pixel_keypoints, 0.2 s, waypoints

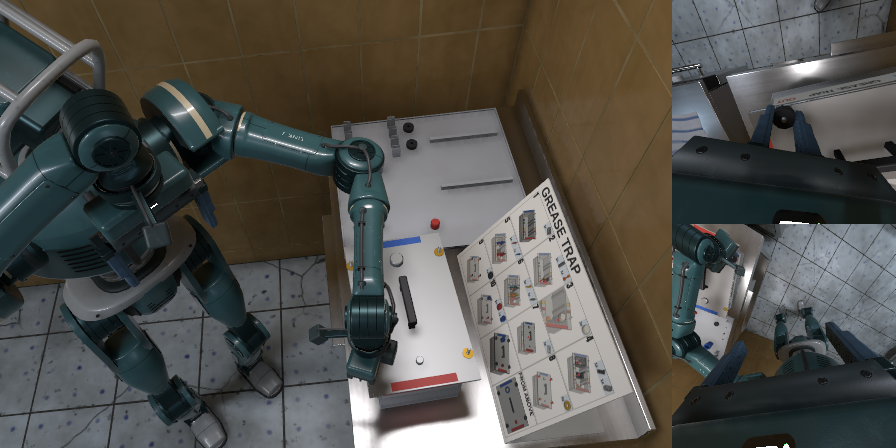R -208 28 704, 7 56 83, -72 60 -34, 110. L 62 258 1013, 6 56 82, 31 -80 52, 27. Base. Camera 1144, -7 -56 -83

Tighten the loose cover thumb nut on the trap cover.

R300444501 L532671500538687504528735496 B500500500
